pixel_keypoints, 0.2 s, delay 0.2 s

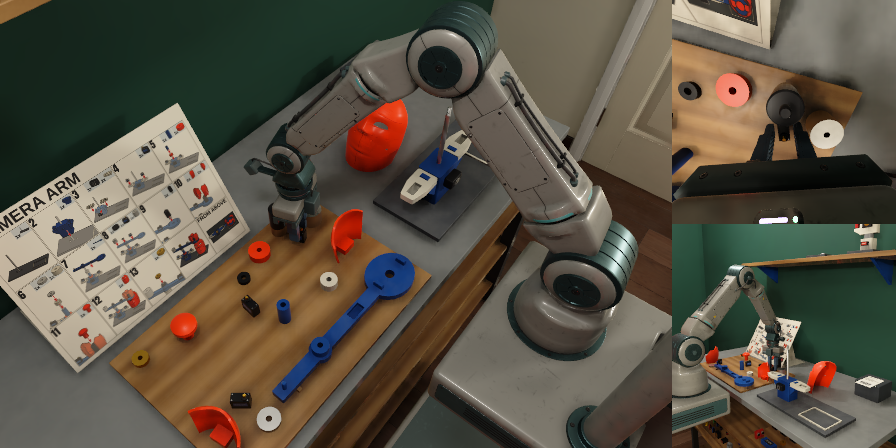R -77 11 1149, 0 63 78, 34 -73 59, 26. Base. Camera 946, 0 -63 -78

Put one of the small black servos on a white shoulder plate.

R458451505457522505465497505 B500500500
